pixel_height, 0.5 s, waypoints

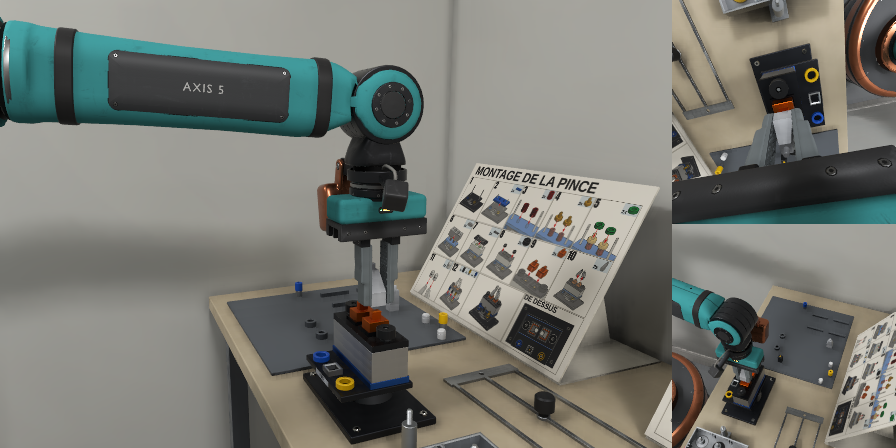R 47 213 637, 0 100 0, -93 0 -38, 19. Camera 364, 0 19 98, 100 1 0

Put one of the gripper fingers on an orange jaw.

R375306133500500500481
